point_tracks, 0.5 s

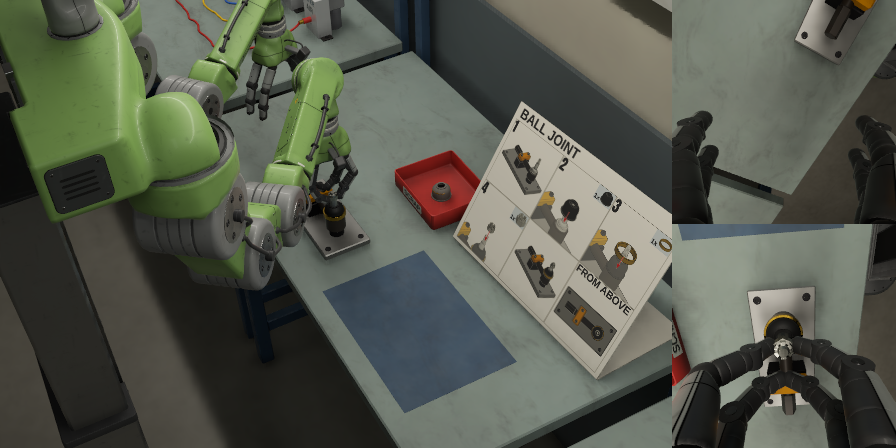R -13 -65 1792, 8 74 67, -92 32 -25, 10, tips 18 -13 145, 18 13 146, -18 5 145, -18 -4 146. L -115 -271 1927, 8 74 67, -64 56 -54, 126, tips 18 74 146, 18 -74 146, -18 -74 147, -18 74 147. Base. Camera 1260, -8 -74 -67
0: (322.9, 139.9, 1.712)
1: (335.3, 187.1, 1.795)
2: (321.0, 192.0, 1.788)
3: (0.018, -0.013, 0.145)
4: (0.018, 0.013, 0.146)
5: (-0.018, 0.005, 0.145)
6: (-0.018, -0.004, 0.146)
10: (272.7, 42.9, 1.846)
11: (256.2, 110.1, 1.888)
12: (302.9, 76.4, 1.966)
13: (0.018, 0.074, 0.146)
14: (0.018, -0.074, 0.146)
15: (-0.018, -0.074, 0.147)
16: (-0.018, 0.074, 0.147)
base: (0.000, 0.000, 0.000)

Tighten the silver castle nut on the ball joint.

0: (326.3, 139.9, 1.713)
1: (336.8, 189.0, 1.792)
2: (326.6, 189.7, 1.793)
3: (0.018, 0.009, 0.133)
4: (0.018, -0.022, 0.124)
5: (-0.018, -0.029, 0.122)
6: (-0.018, 0.032, 0.121)
13: (0.018, 0.074, 0.147)
14: (0.018, -0.074, 0.147)
15: (-0.018, -0.073, 0.147)
